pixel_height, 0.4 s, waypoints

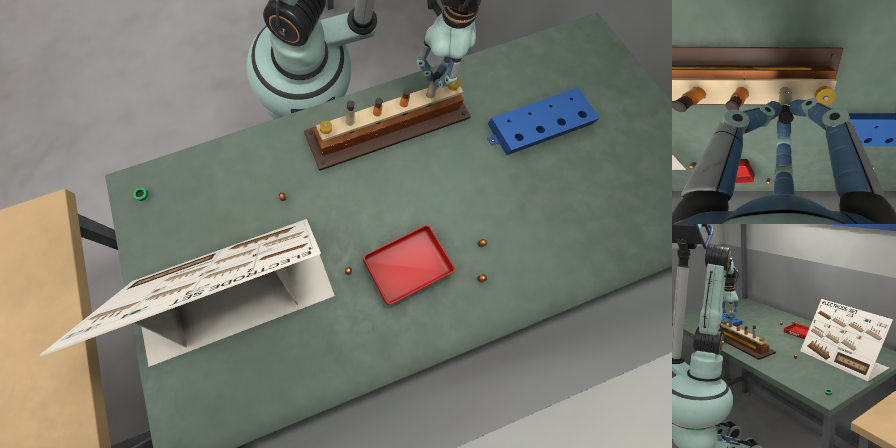R 212 622 549, 0 100 1, 99 0 -16, 13, tips 0 -12 148, 14 8 147, -13 7 147. Base. Camera 760, -2 95 30, 100 2 0

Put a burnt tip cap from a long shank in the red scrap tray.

R436073142500500500487t500517490i481489488m517490489
